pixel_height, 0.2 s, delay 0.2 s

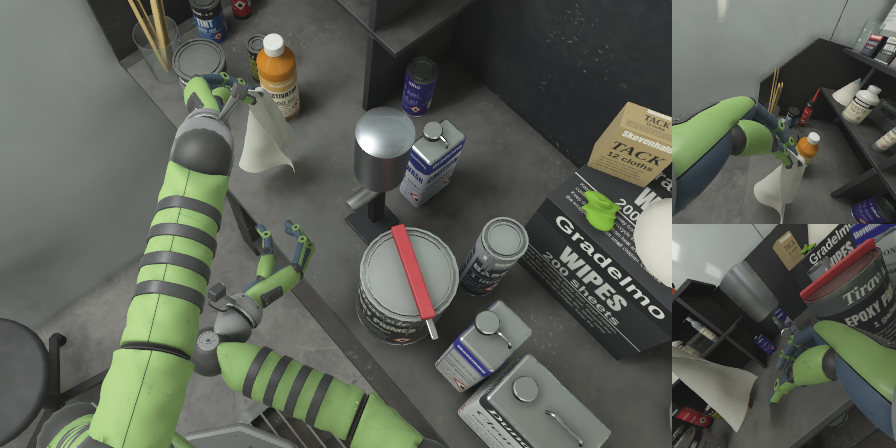R -107 1008 409, -9 31 95, 100 0 9, 35, tips 15 16 147, 24 66 144, 6 66 143. L -142 821 569, 45 71 54, 77 0 -64, 0, tips 11 -36 146, 24 -44 145, 6 -58 143. Camera 1182, 0 92 39, 100 0 0

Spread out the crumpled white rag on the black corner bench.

R274230174t500500500i500499500m500500500 L244091371500540500500t504495500i497508496m500500500
